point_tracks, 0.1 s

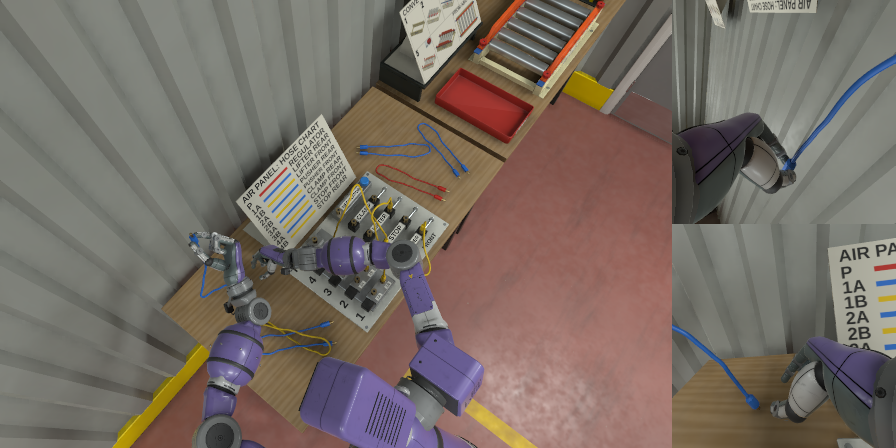R -255 154 1559, -53 65 55, -60 -74 29, 18, tips 15 24 124, 15 70 125, 6 43 74, -10 41 66. L -331 38 1136, -78 -47 -40, -31 86 -40, 3, tips 17 -33 124, 17 -57 125, 7 -45 63, -10 -43 55. Base. Camera 2370, -2 -43 -90
0: (274.2, 247.3, 1.493)
1: (260.4, 274.5, 1.553)
2: (254.0, 265.5, 1.564)
3: (0.015, 0.024, 0.124)
4: (0.015, 0.070, 0.125)
5: (0.006, 0.043, 0.074)
6: (-0.010, 0.041, 0.066)
10: (239.9, 261.0, 1.185)
11: (194.4, 243.3, 1.132)
12: (198.5, 234.8, 1.141)
13: (0.017, -0.033, 0.124)
14: (0.017, -0.057, 0.125)
15: (0.007, -0.045, 0.063)
16: (-0.010, -0.043, 0.055)
base: (0.000, 0.000, 0.000)

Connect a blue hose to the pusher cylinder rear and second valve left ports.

0: (267.2, 256.3, 1.493)
1: (255.8, 280.9, 1.565)
2: (249.3, 271.9, 1.574)
3: (0.015, 0.023, 0.124)
10: (239.9, 261.0, 1.184)
11: (194.6, 242.6, 1.132)
12: (198.2, 235.3, 1.140)
13: (0.018, -0.048, 0.119)
14: (0.019, -0.041, 0.119)
16: (-0.010, -0.044, 0.055)
